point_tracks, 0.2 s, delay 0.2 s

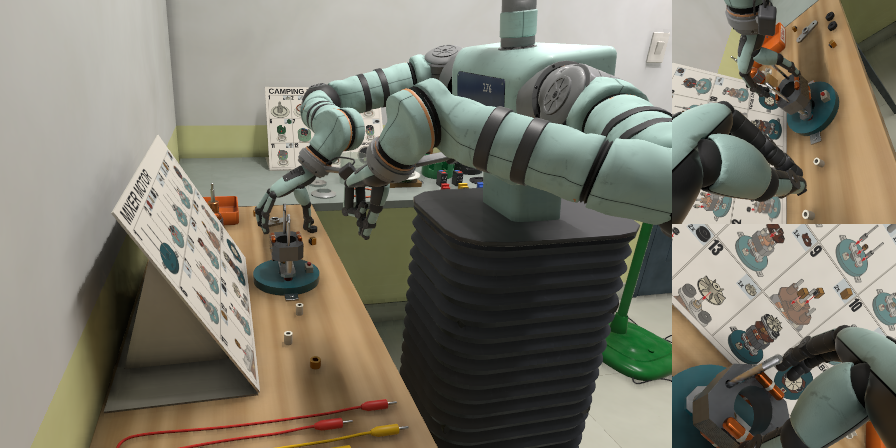R -93 3 918, -4 92 40, -98 5 -21, 63, tips 12 1 105, 20 76 106, 6 78 106. L 41 8 714, -4 93 37, 65 30 -70, 0, tips 11 -35 105, 14 -43 106, 5 -37 60. Base. Camera 452, 4 -93 -36
0: (285.2, 162.7, 0.870)
1: (307.1, 223.7, 0.927)
2: (262.5, 225.8, 0.909)
3: (0.012, 0.001, 0.105)
4: (0.020, 0.076, 0.106)
5: (0.006, 0.078, 0.106)
10: (368.1, 147.0, 0.670)
11: (367.9, 230.7, 0.707)
12: (358.4, 226.5, 0.721)
13: (0.011, -0.035, 0.105)
14: (0.014, -0.043, 0.106)
15: (0.005, -0.037, 0.060)
base: (0.000, 0.000, 0.000)

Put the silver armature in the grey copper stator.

0: (281.3, 137.1, 0.859)
1: (299.6, 200.4, 0.915)
2: (262.6, 202.0, 0.899)
3: (0.012, 0.011, 0.105)
4: (0.020, 0.069, 0.106)
5: (0.006, 0.068, 0.106)
10: (368.1, 147.0, 0.670)
11: (367.9, 230.8, 0.707)
12: (358.4, 226.5, 0.721)
13: (0.013, -0.040, 0.104)
14: (0.015, -0.039, 0.104)
